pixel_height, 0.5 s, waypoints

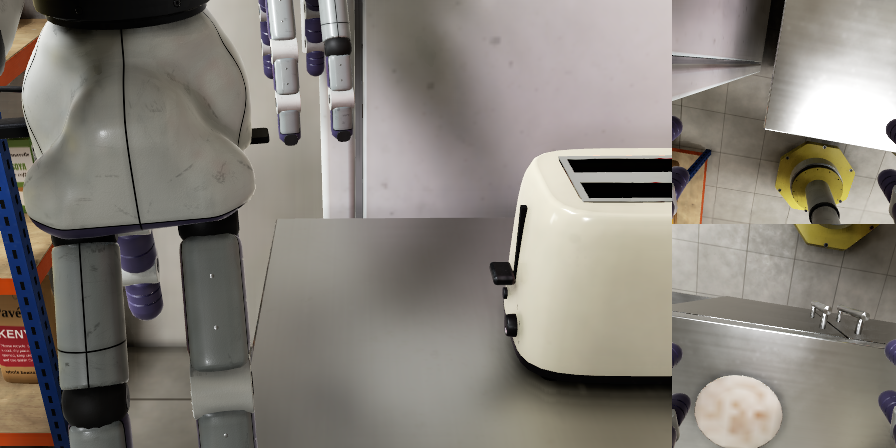R -102 326 386, 0 100 0, -15 0 99, 202, tips 29 -117 235, 29 116 235, -29 116 235, -29 -116 235. L -46 323 948, 0 100 0, 15 0 -99, 202, tips 29 117 235, 29 -117 234, -29 -117 234, -29 117 234. Camera 522, -1 48 88, 100 2 0

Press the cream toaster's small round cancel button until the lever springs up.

L303089199500500500355t500389511i500573517m500573517r500427517
